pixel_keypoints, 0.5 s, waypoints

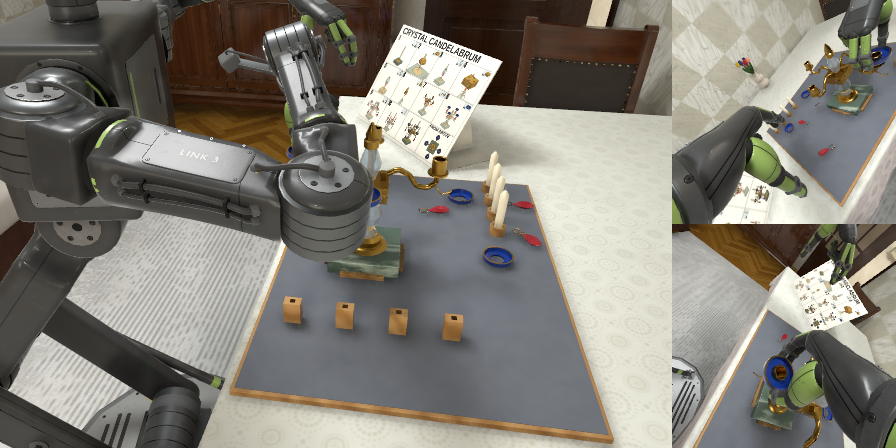R -55 -130 916, -1 84 54, 23 -53 82, 49, tips 14 14 124, 23 78 125, 6 77 125, -10 43 55, -22 42 51. L -20 -349 1123, 13 88 45, -80 -18 58, 96, tips 15 12 123, 24 -106 124, 6 -106 126, -10 -40 66, -22 -39 60. Base. Camera 616, 1 -84 -54

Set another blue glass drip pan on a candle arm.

R466294506463404512472385499t502514498i499492499m501493498r500499500l501500500 L482164501469254500512254499t500500500i500500500m500500500l499500500 B500500500
